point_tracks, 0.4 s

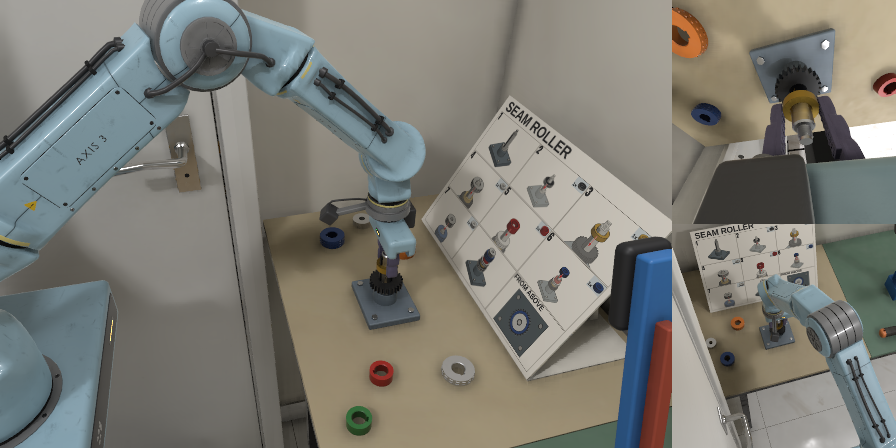R 80 51 891, 0 80 59, 24 58 -78, 34. Base. Camera 668, 0 -80 -60
0: (387.3, 193.2, 0.820)
1: (378.3, 243.8, 0.912)
2: (388.4, 263.9, 0.870)
base: (0.000, 0.000, 0.000)

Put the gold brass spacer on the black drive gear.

0: (386.9, 197.8, 0.826)
1: (381.0, 253.7, 0.905)
2: (384.7, 261.1, 0.890)
